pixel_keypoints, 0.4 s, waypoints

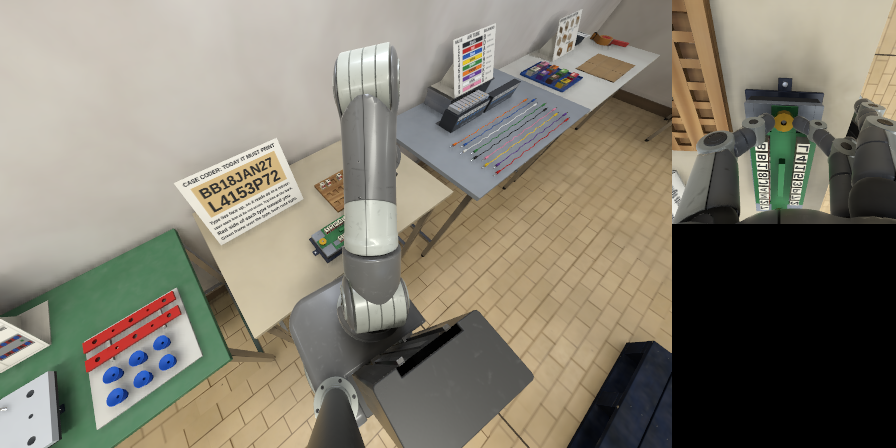R 164 -76 985, 0 52 85, 60 68 -42, 23, tips 0 -25 175, 30 100 175, 0 22 177, -30 100 175. Base. Camera 872, 0 -53 -85

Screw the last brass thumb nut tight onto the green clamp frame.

R540447500536469499536477502t500506498i500500500m500490497r500500500 B500500500
